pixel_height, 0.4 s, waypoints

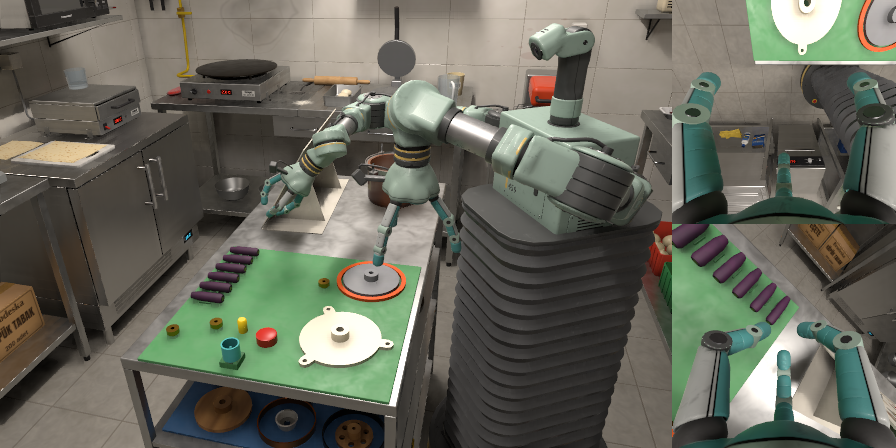R -189 626 1304, -67 74 4, 3 -3 100, 35, tips 0 -26 147, 22 13 147, -22 13 146. L 115 476 843, 0 100 0, -26 0 97, 142, tips 0 82 147, 71 -41 147, -71 -41 147. Base. Camera 779, -1 46 89, 100 3 0

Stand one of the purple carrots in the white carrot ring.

R262241056541462516500t500500500i500500500m500500501 L408240303 B500500500
